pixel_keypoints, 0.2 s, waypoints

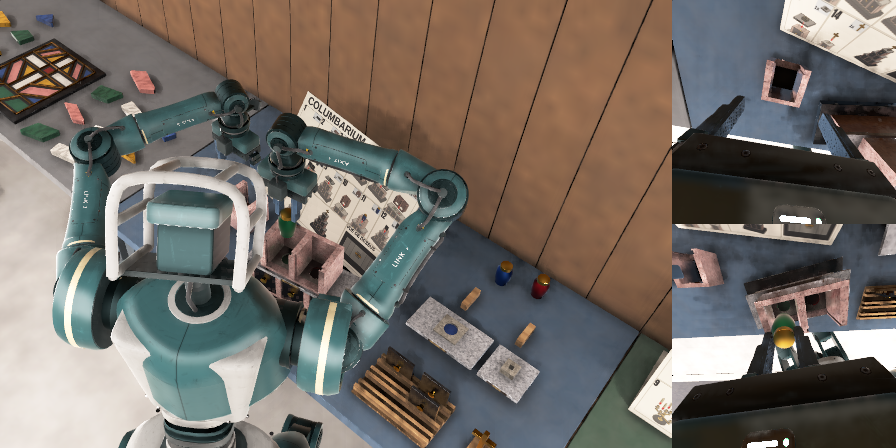R -98 -26 1366, -5 65 76, 86 41 -30, 28. L -230 -133 1582, -4 65 76, 75 52 -41, 104. Base. Camera 1308, 4 -65 -75

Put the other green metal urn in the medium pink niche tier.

R451426511443482509460494511 L399358500 B500500500
